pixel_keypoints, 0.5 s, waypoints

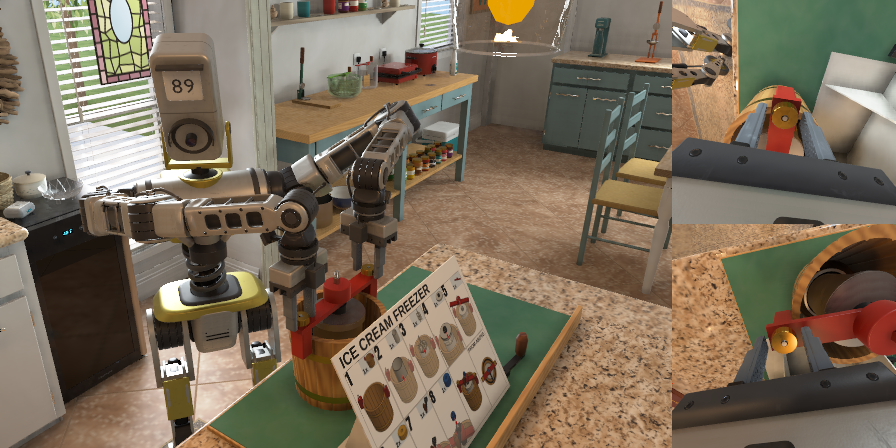R -64 168 1059, 0 91 41, 55 -35 76, 44. L 67 92 1225, 1 91 41, 77 26 -58, 44. Base. Camera 824, 0 -91 -41

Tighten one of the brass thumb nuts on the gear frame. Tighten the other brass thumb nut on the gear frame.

R462549500455646505472626496 L532486500540570503521558497 B500500500
